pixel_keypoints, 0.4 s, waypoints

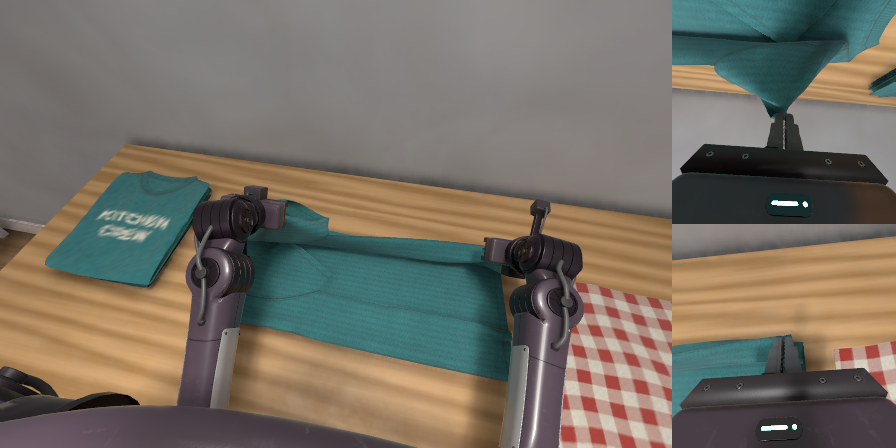R 357 60 693, 12 3 99, 98 16 -12, 3. L -133 -41 659, 15 -19 97, -98 -15 12, 2. Base. Head 12 52. Camera 1481, 0 -62 -79

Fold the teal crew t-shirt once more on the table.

R684563490655551491663553492 L407520493425503496438506495 B500500500
